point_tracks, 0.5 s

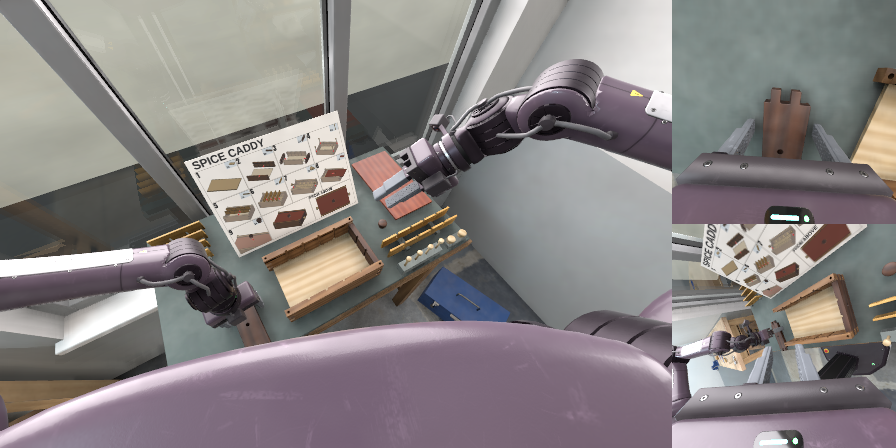R 99 -52 491, -70 46 55, 70 28 65, 32. L -242 235 654, 0 52 85, 84 -46 29, 82. Base. Camera 711, 0 -53 -85
0: (441.6, 160.5, 0.426)
1: (377.3, 192.0, 0.475)
2: (392.2, 201.2, 0.508)
10: (226.2, 300.5, 0.552)
11: (261.0, 301.4, 0.669)
12: (224.3, 323.5, 0.639)
base: (0.000, 0.000, 0.000)

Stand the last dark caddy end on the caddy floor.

0: (441.6, 160.5, 0.425)
1: (377.3, 192.0, 0.474)
2: (392.2, 201.3, 0.508)
10: (226.2, 300.7, 0.551)
11: (254.2, 305.8, 0.662)
12: (231.8, 319.2, 0.644)
